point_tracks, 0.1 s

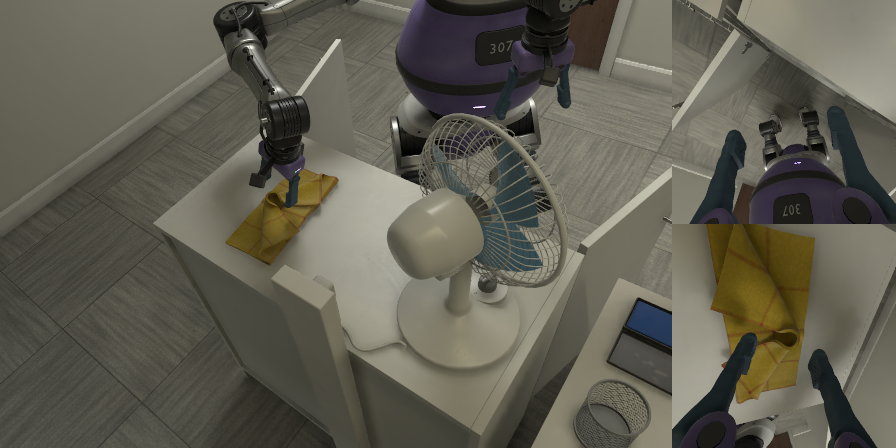R -120 -76 1079, -16 52 84, -71 -65 27, 66. L 348 -210 921, 13 65 75, -98 18 1, 100. Camera 1617, -13 -65 -75
0: (281.3, 149.6, 0.978)
1: (291.2, 199.7, 1.067)
2: (263.3, 173.5, 1.090)
10: (542.7, 42.8, 0.831)
11: (497.7, 110.4, 0.922)
12: (564.6, 98.1, 0.920)

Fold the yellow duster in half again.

0: (286.2, 151.2, 0.975)
1: (292.8, 200.6, 1.066)
2: (265.9, 172.5, 1.087)
10: (542.8, 42.6, 0.831)
11: (497.7, 110.3, 0.922)
12: (564.7, 98.0, 0.920)
